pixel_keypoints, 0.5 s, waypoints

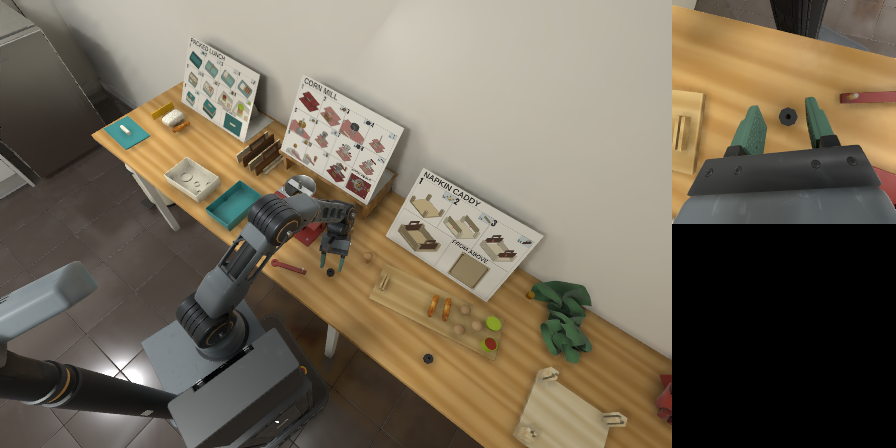R -15 138 1151, -17 94 28, -98 -20 5, 50. Base. Camera 1121, 5 -52 -85

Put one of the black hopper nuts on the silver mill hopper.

R500522532503572530484566530 B500500500
